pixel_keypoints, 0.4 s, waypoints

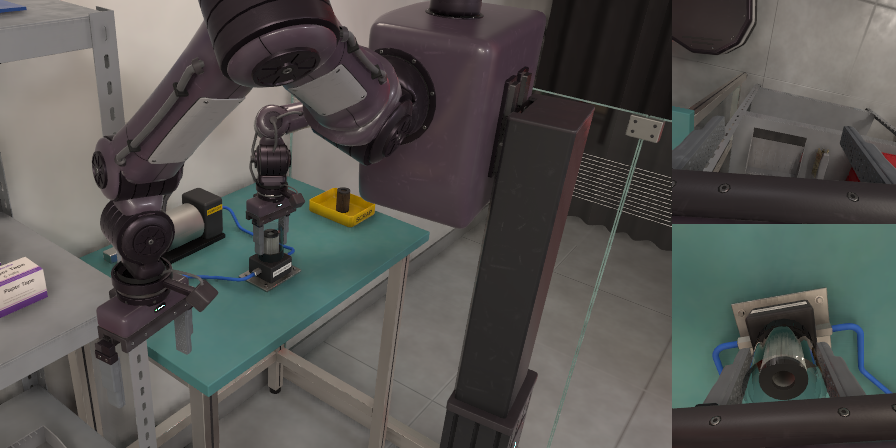R -148 44 1473, -6 88 48, -67 31 -67, 61. L -238 187 835, -6 88 47, -50 39 -78, 110. Base. Camera 831, 6 -88 -47

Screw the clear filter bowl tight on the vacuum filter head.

R435456500433513507436541492 L309599500278759500350674500 B500500500
